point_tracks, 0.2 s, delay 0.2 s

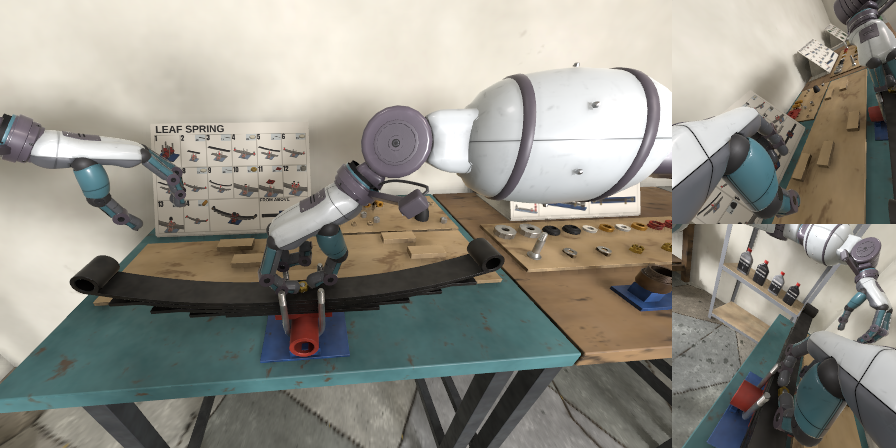R -53 97 411, -7 86 50, -99 -2 -10, 0, tips 24 42 133, 35 71 135, 9 54 80. L -335 -29 480, 19 73 66, -69 57 -45, 57, tips 21 -19 153, 30 -97 155, 6 -96 155. Base. Head -4 31. Camera 393, 0 -86 -52
0: (301.6, 218.4, 0.350)
1: (307.9, 284.2, 0.412)
2: (295.0, 284.3, 0.410)
3: (0.024, 0.042, 0.133)
4: (0.035, 0.071, 0.135)
5: (0.009, 0.054, 0.080)
10: (104.3, 147.6, 0.401)
11: (132.8, 219.2, 0.463)
12: (174.3, 196.3, 0.497)
13: (0.021, -0.019, 0.153)
14: (0.030, -0.097, 0.155)
15: (0.006, -0.096, 0.155)
base: (0.000, 0.000, 0.000)
head: (-0.070, 0.542)

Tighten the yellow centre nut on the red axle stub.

0: (302.1, 221.0, 0.348)
1: (308.3, 287.1, 0.409)
2: (296.0, 284.3, 0.412)
3: (0.027, 0.058, 0.125)
4: (0.031, 0.057, 0.126)
5: (0.009, 0.056, 0.079)
10: (104.5, 147.9, 0.401)
11: (132.9, 219.4, 0.463)
12: (174.3, 196.7, 0.497)
